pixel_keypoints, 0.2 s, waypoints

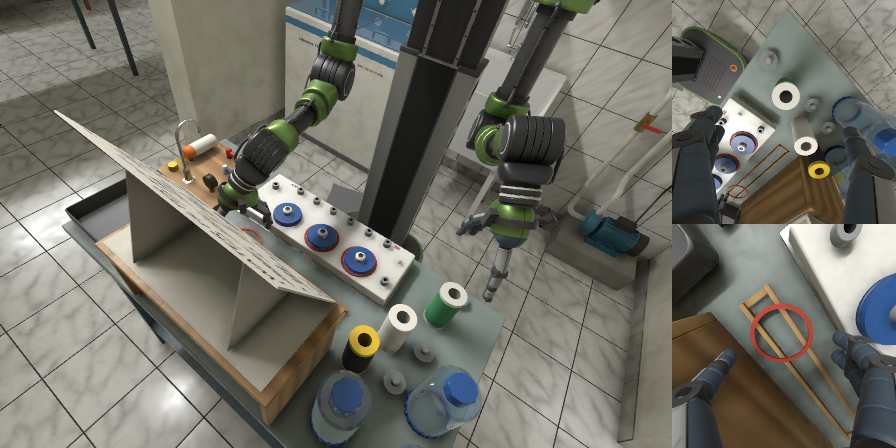R -237 9 849, -11 64 76, 91 -25 34, 105, tips 0 -61 145, 12 60 146, -12 61 146. L 273 67 640, -12 64 76, -1 76 -65, 126, tips 0 75 145, 12 -74 147, -12 -74 147. Base. Camera 750, 12 -64 -76

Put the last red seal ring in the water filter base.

R402466522380523518431505521t500500500i500500500m500500500 L672490500 B500500500
